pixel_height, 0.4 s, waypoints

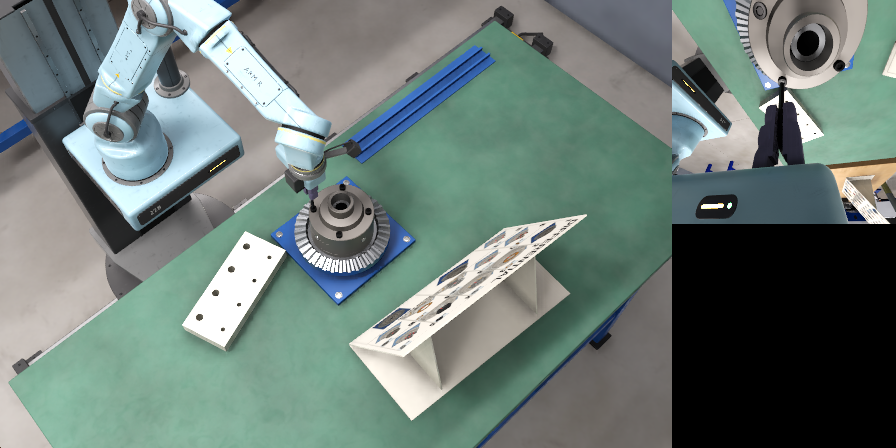R -96 1259 785, 1 100 0, 62 0 -79, 5. Base. Camera 1453, -3 87 49, 100 4 0

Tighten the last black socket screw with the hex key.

R312190193500409501495
